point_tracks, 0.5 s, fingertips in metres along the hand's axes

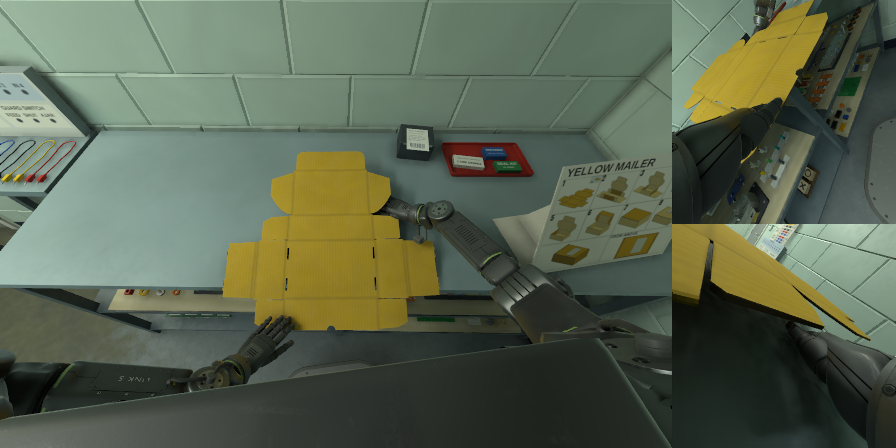R 165 -11 837, -26 36 90, -74 -67 6, 23, tips 47 87 62, 22 118 85, 4 129 86, -15 122 82, -33 103 72. L -159 321 617, 2 52 85, -52 73 -44, 26, tips 46 -87 63, 22 -121 81, 4 -129 85, -14 -121 83, -34 -104 71. Base. Head -7 56. Camera 1458, 0 -55 -83
0: (402.5, 204.0, 0.730)
1: (389.5, 223.9, 0.836)
2: (379.6, 215.2, 0.838)
3 thumb: (0.047, 0.087, 0.062)
4 index: (0.022, 0.118, 0.085)
5 middle: (0.004, 0.129, 0.086)
6 ring: (-0.015, 0.122, 0.082)
7 little: (-0.033, 0.103, 0.072)
10: (255.9, 349.1, 0.515)
11: (263.9, 362.9, 0.607)
12: (275.8, 345.1, 0.627)
13 thumb: (0.046, -0.087, 0.063)
14 index: (0.022, -0.121, 0.081)
15 middle: (0.004, -0.129, 0.085)
16 ring: (-0.014, -0.121, 0.083)
17 little: (-0.034, -0.104, 0.071)
base: (0.000, 0.000, 0.000)
head: (-0.120, 0.984)

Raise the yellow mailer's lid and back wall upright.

0: (401.5, 203.7, 0.730)
1: (388.5, 223.5, 0.836)
2: (378.7, 214.8, 0.839)
3 thumb: (0.047, 0.088, 0.063)
4 index: (0.022, 0.120, 0.082)
5 middle: (0.004, 0.129, 0.085)
10: (250.0, 344.0, 0.470)
11: (259.9, 359.6, 0.562)
12: (272.7, 340.7, 0.582)
13 thumb: (0.047, -0.087, 0.062)
14 index: (0.022, -0.120, 0.081)
15 middle: (0.003, -0.128, 0.085)
16 ring: (-0.015, -0.123, 0.080)
17 little: (-0.034, -0.105, 0.071)
